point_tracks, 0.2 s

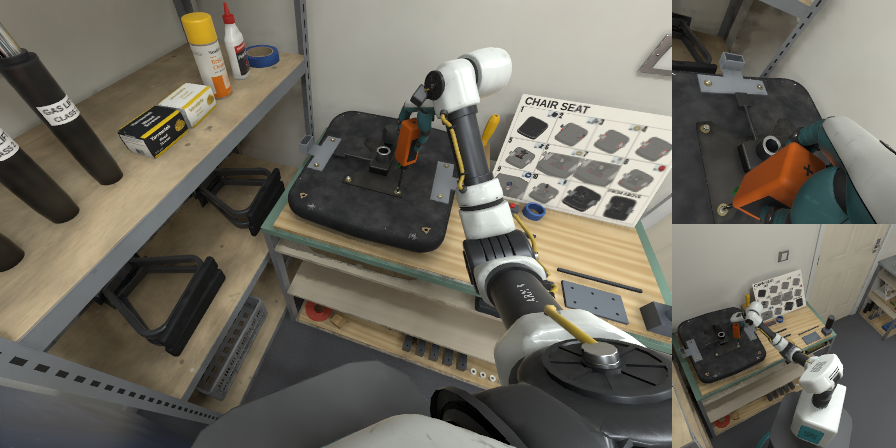R 179 -202 683, -3 61 79, -41 -73 55, 36, tips 15 20 124, 24 70 126, 7 71 125, -10 43 56, -22 42 51. Base. Head -20 50. Camera 677, 0 -63 -78
0: (423.4, 89.9, 0.588)
1: (416.3, 145.6, 0.668)
2: (403.4, 132.5, 0.698)
3: (0.015, 0.020, 0.124)
4: (0.024, 0.070, 0.126)
5: (0.007, 0.071, 0.125)
6: (-0.010, 0.043, 0.056)
7: (-0.022, 0.042, 0.051)
base: (0.000, 0.000, 0.000)
head: (-0.348, 0.873)

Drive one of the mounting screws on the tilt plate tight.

0: (423.4, 90.4, 0.589)
1: (414.6, 144.2, 0.673)
2: (405.1, 134.5, 0.695)
3: (0.019, 0.054, 0.113)
4: (0.022, 0.053, 0.120)
5: (0.005, 0.054, 0.119)
6: (-0.011, 0.043, 0.056)
7: (-0.021, 0.041, 0.052)
